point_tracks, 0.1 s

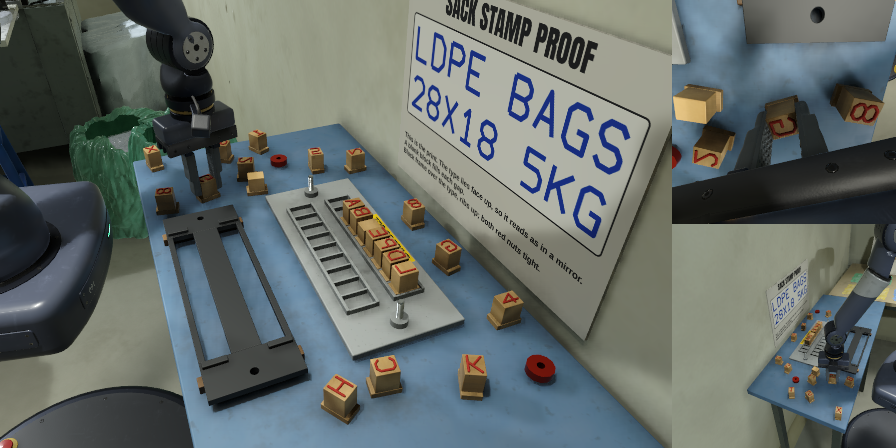R -208 -65 830, 1 81 59, -78 37 -50, 25. Camera 460, -1 -81 -59
0: (192.2, 112.4, 0.760)
1: (217.5, 177.9, 0.842)
2: (192.0, 187.2, 0.819)

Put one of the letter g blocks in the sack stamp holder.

0: (190.4, 103.8, 0.752)
1: (213.1, 171.9, 0.830)
2: (193.6, 178.8, 0.813)
